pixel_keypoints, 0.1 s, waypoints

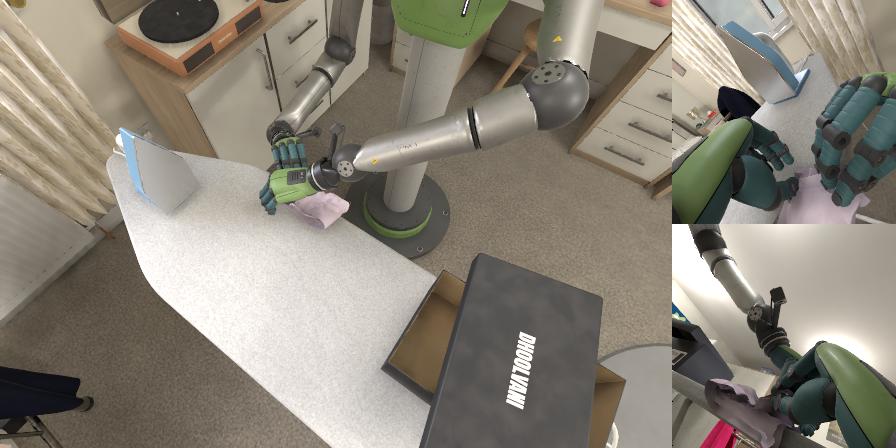R -78 -112 830, 29 91 -29, 10 -33 -94, 0, tips 15 39 125, 22 51 126, 4 48 126, -13 47 121, -28 49 110. L -128 -57 809, -29 44 85, 96 11 27, 15, tips 15 -32 124, 21 -62 125, 4 -63 125, -12 -63 122, -28 -65 109. Camera 1588, -2 -46 -89

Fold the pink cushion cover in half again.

R455365505468430504468425504t501517494i498489496m500496498r500501500l500501500 L454419505454466505436462502t500503501i500500500r500501500
